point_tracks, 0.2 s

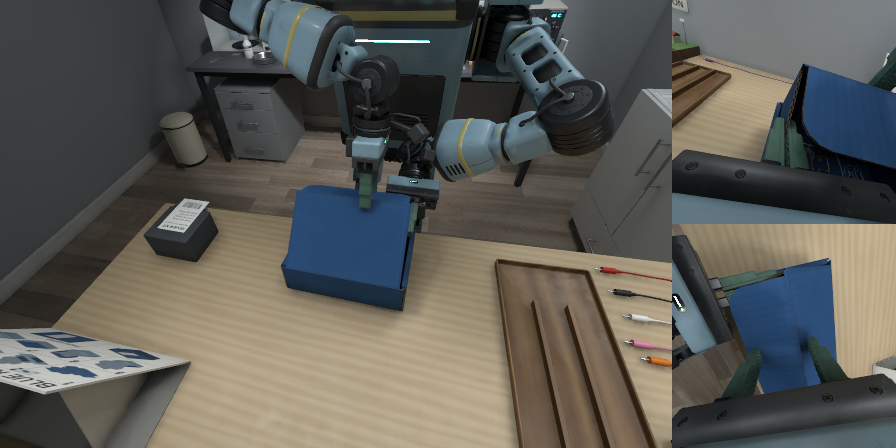R 65 -60 642, 0 85 53, -28 51 -81, 59. L 145 10 663, -22 82 -52, -97 -14 19, 2. Base. Camera 602, -7 -71 -70
0: (371.1, 132.5, 0.579)
1: (371.5, 184.5, 0.675)
2: (363.6, 202.0, 0.610)
10: (411.8, 183.4, 0.726)
11: (400.6, 227.2, 0.665)
12: (411.7, 228.8, 0.661)
base: (0.000, 0.000, 0.000)

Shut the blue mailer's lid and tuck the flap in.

0: (371.8, 126.0, 0.574)
1: (371.8, 179.4, 0.670)
2: (364.0, 196.4, 0.605)
10: (411.9, 183.4, 0.726)
11: (400.6, 227.2, 0.666)
12: (412.0, 228.8, 0.661)
